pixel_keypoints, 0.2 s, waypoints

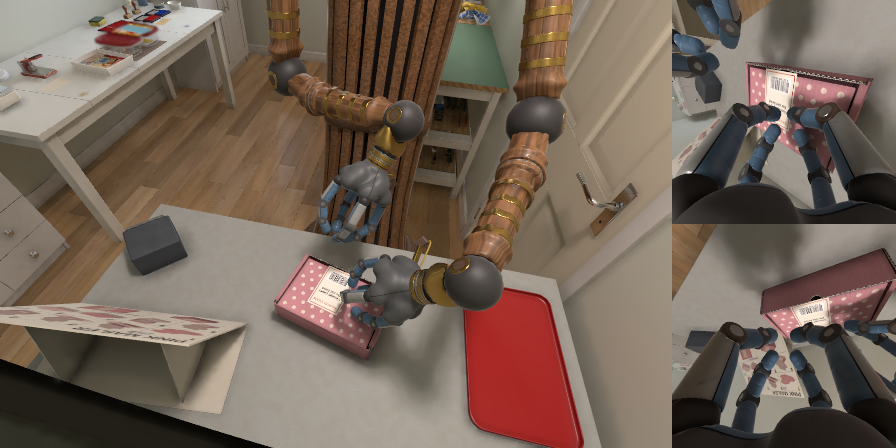R 4 17 757, -48 81 34, 4 41 -91, 32, tips 0 -26 179, 26 0 179, 0 26 178, -25 0 179. L 45 150 706, -57 22 79, 80 -8 60, 20, tips 0 20 179, 20 0 179, 0 -20 179, -39 -2 186. Base. Camera 751, 3 -66 -75

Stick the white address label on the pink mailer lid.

R518444485501505497496520487i500500500m500500500r500500500 L569598520535598518520604512t500500500i500500500m500500501r519502493 B500500500
